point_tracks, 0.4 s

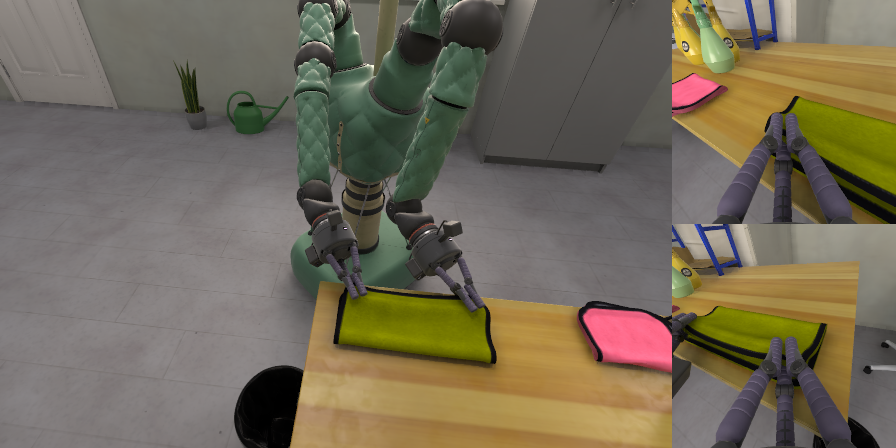R 40 126 668, 35 76 -55, -81 -5 -59, 6. L 247 145 653, 41 73 -54, -79 -1 -62, 5. Camera 1324, 3 -75 -66
0: (333.6, 240.2, 0.734)
1: (362.0, 291.2, 0.676)
2: (351.1, 292.1, 0.661)
10: (435.2, 251.9, 0.717)
11: (469.0, 304.9, 0.645)
12: (476.9, 303.1, 0.660)

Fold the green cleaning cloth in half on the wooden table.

0: (333.7, 239.8, 0.738)
1: (361.8, 290.1, 0.679)
2: (351.1, 290.8, 0.664)
10: (435.4, 251.0, 0.720)
11: (469.2, 303.5, 0.646)
12: (477.1, 301.7, 0.662)
